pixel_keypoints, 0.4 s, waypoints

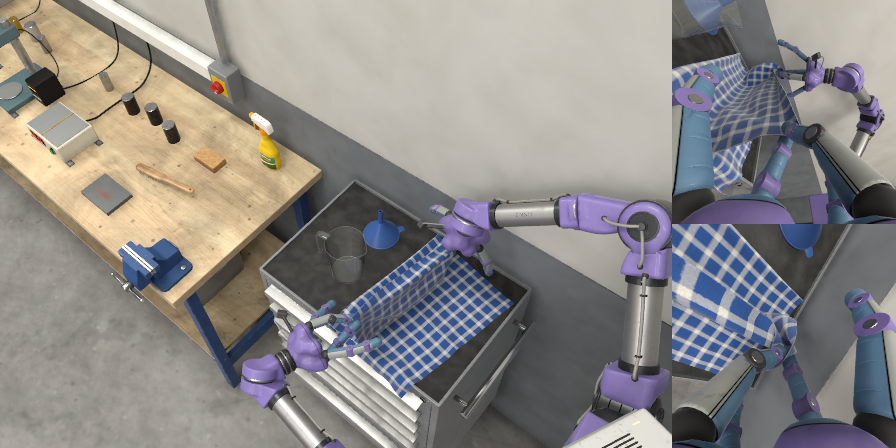R 346 44 1751, 11 23 97, 78 -63 6, 0, tips 0 -9 181, 115 0 177, 2 7 182, -115 0 177. L 41 251 1604, 84 -44 32, -28 -85 -45, 0, tips 0 8 181, 115 0 177, -10 -2 180, -116 0 177. Camera 1640, -7 -59 -81

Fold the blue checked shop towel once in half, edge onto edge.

R621482489608496491613490492t500518489i501500499m498475486r500500500 L463651478497603488502616488t500483489i500500500m510521488r500500500
